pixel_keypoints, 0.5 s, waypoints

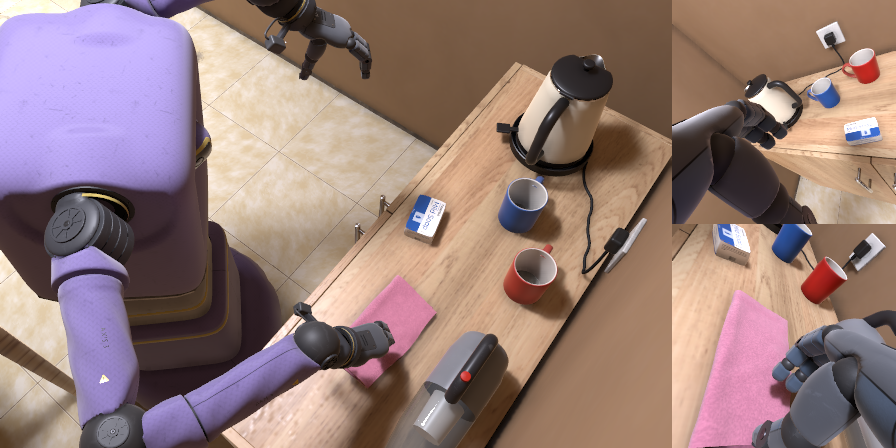R 48 220 1047, -4 49 87, 93 -31 22, 42, tips 16 6 105, 26 64 107, 7 64 107. L -2 -258 995, 2 50 87, -99 10 -4, 83, tips 17 11 104, 26 -92 107, 7 -92 107. Camera 1081, -2 -50 -87

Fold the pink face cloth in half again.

R511662499498716494523674504t500499500i500500500m500500500
